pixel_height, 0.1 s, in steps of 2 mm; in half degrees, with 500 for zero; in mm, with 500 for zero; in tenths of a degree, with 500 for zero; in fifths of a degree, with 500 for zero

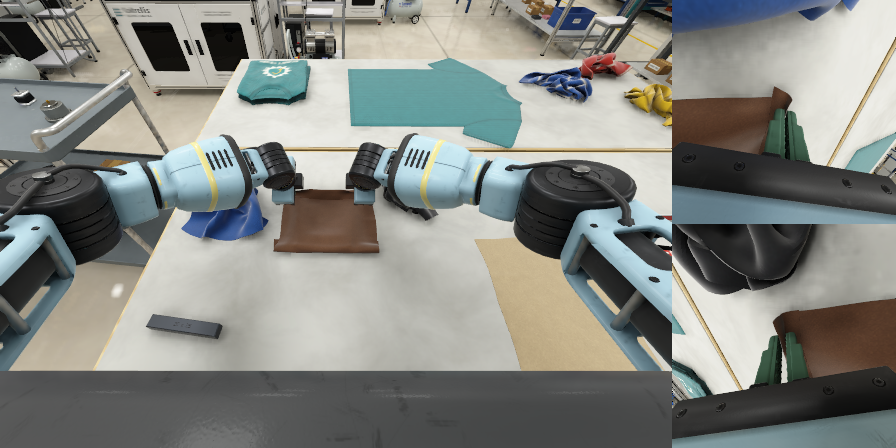R 69 517 522, 0 85 53, -2 53 -85, 8. L -124 518 523, 1 85 53, 1 -53 85, 2. Base. Head 0 52. Camera 1360, 0 79 62, 100 0 0

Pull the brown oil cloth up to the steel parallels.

R360190421500500500498 L290189421500500500515 B500500500 E500500
